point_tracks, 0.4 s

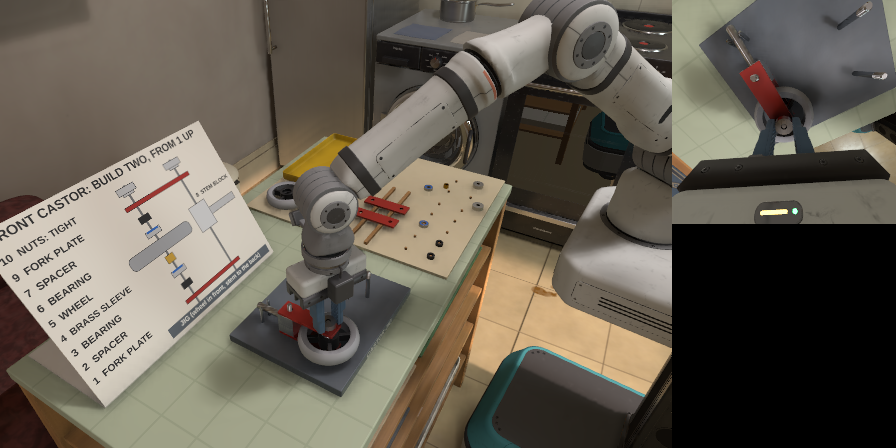R -12 149 763, 1 81 59, 82 -34 46, 23. Camera 1453, -1 -81 -59
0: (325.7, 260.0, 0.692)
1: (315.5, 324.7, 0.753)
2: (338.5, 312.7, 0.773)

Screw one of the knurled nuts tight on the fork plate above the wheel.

0: (325.6, 260.2, 0.692)
1: (317.0, 321.7, 0.759)
2: (337.1, 315.9, 0.768)
